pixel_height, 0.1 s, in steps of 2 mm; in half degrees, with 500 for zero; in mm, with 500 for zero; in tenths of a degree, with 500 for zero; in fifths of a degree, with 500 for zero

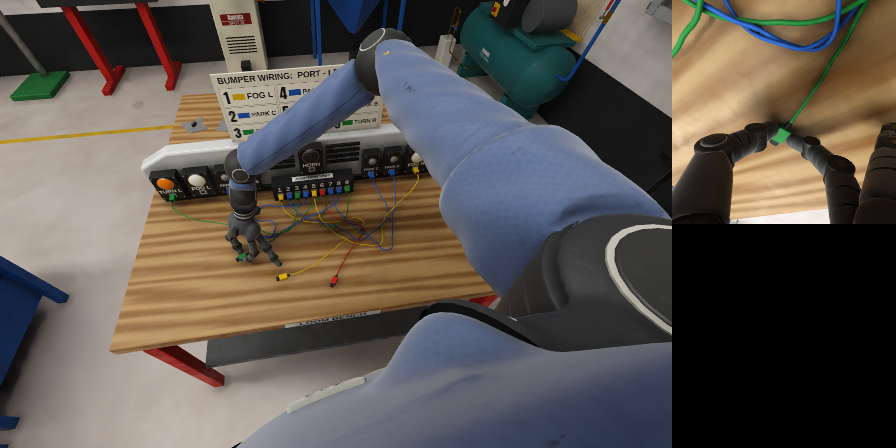R -313 875 537, -19 97 -16, 89 10 -45, 66, tips 0 -19 175, 15 125 157, -15 13 177. Base. Head -30 53. Camera 1755, 0 80 60, 100 0 0

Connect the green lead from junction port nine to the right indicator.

R243250447500500500485t500507498i500503497m500491496 B500500500
